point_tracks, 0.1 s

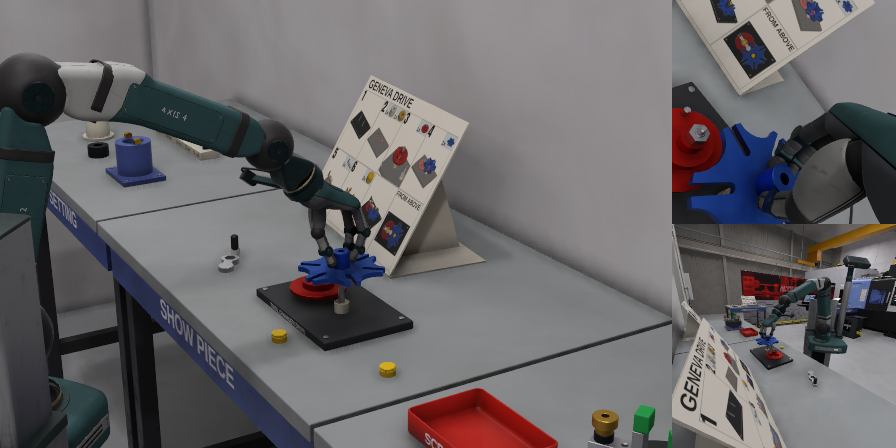R 7 50 1770, 12 95 28, 81 -25 53, 19, tips 15 29 124, 24 64 126, 6 63 125. Base. Camera 762, -1 -94 -34
0: (330.7, 181.4, 1.737)
1: (329.5, 257.9, 1.760)
2: (349.4, 251.3, 1.781)
3: (0.015, 0.029, 0.124)
4: (0.024, 0.064, 0.126)
5: (0.006, 0.063, 0.125)
base: (0.000, 0.000, 0.000)

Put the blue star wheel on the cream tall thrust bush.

0: (330.7, 182.1, 1.737)
1: (333.4, 257.3, 1.764)
2: (345.6, 253.2, 1.777)
3: (0.018, 0.054, 0.115)
4: (0.021, 0.049, 0.121)
5: (0.006, 0.053, 0.121)
